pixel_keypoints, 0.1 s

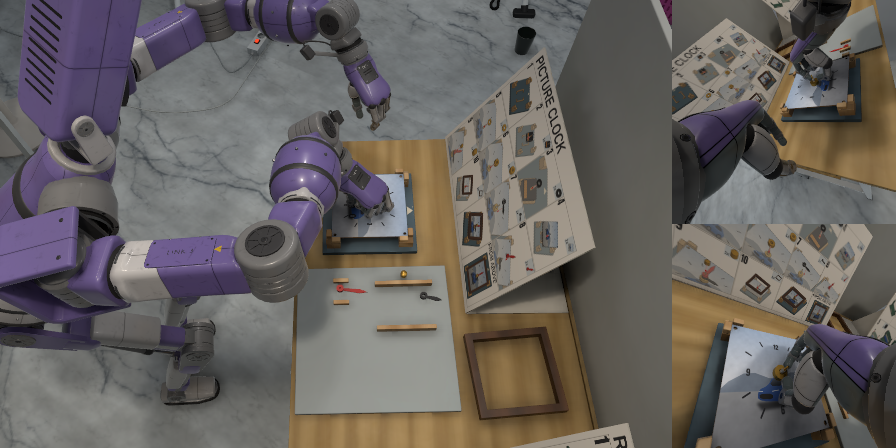R 65 -32 1181, 4 50 87, 88 39 -26, 4, tips 11 33 106, 18 60 107, 7 45 63, -10 43 56. L 66 -225 1245, 4 50 86, -64 -65 41, 16, tips 15 -25 125, 15 -68 125, 6 -43 74, -10 -41 66. Base. Camera 1043, -4 -50 -86

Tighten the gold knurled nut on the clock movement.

R533422503528470502535475503t505503499i501496498m500499500r500499500 L530283501525337500534348502t500499500i500500500m500500500r500500500 B500500500
